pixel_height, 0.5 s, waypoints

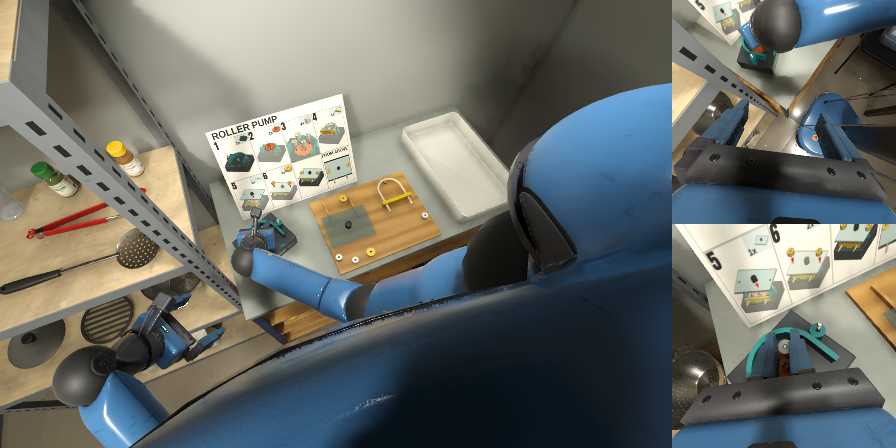R -223 829 432, -7 66 74, 100 0 9, 19. L -282 657 130, 27 82 51, 75 15 -64, 94. Camera 912, 0 88 47, 100 0 0

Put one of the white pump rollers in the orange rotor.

R262226083500500500515 L199316255
